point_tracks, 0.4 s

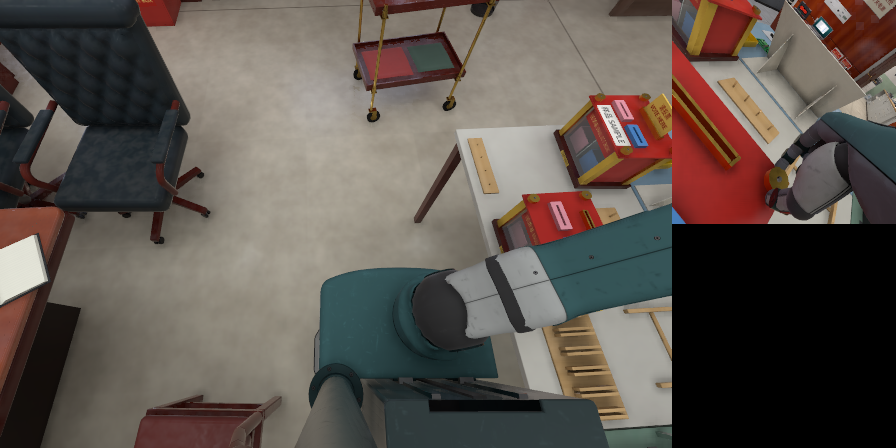R 721 115 728, 0 43 90, 97 -21 10, 11, tips 10 29 124, 17 65 126, 7 44 70. Base. Head 0 66. Camera 1716, 0 -41 -91
0: (673.5, 253.2, 0.619)
1: (617.6, 270.5, 0.726)
2: (628.4, 267.7, 0.729)
3: (0.010, 0.029, 0.124)
4: (0.017, 0.065, 0.126)
5: (0.007, 0.044, 0.070)
base: (0.000, 0.000, 0.000)
head: (-0.001, 1.151)

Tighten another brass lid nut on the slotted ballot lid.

0: (674.3, 254.0, 0.618)
1: (616.9, 271.5, 0.725)
2: (630.1, 268.1, 0.729)
3: (0.007, 0.025, 0.124)
4: (0.023, 0.070, 0.126)
5: (0.007, 0.044, 0.069)
